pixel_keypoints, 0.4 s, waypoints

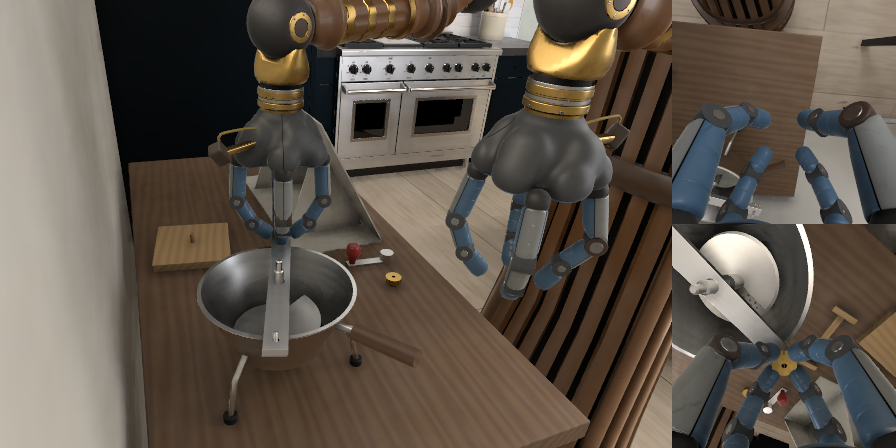R -82 6 723, -5 88 46, -15 -47 87, 21, tips 0 -20 177, 20 0 176, 0 21 177, -21 0 177. L 200 50 553, -5 88 47, 95 19 -25, 49, tips 0 35 179, 34 0 179, 0 -34 179, -34 0 179. Camera 508, 6 -88 -47

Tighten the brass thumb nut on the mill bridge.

R444390501440511510448499491t500511494i482502489m500482490r519501489 L699417500705573500642554500t500500500i500500500m500500500r500500500
